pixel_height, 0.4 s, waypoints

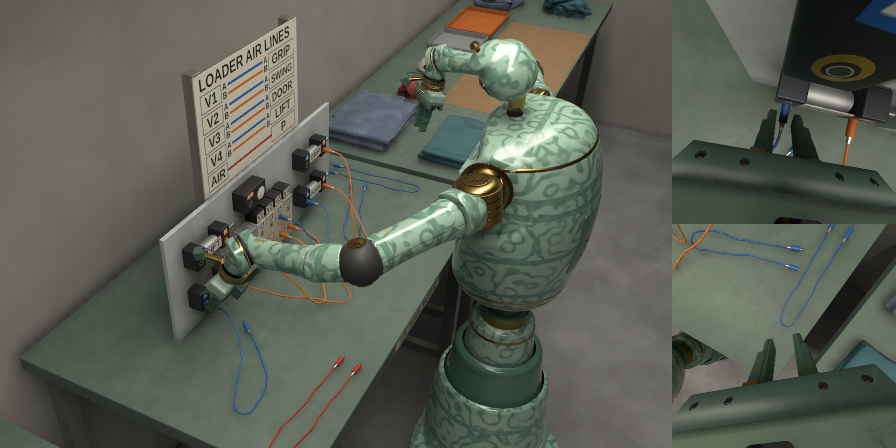R 264 1009 1986, -20 98 -7, -32 0 95, 26. L -272 1135 1314, -41 89 21, 44 -1 90, 22. Base. Camera 1234, 1 57 82, 100 -1 0

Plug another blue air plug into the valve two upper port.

R420124225 L228292139501510502500
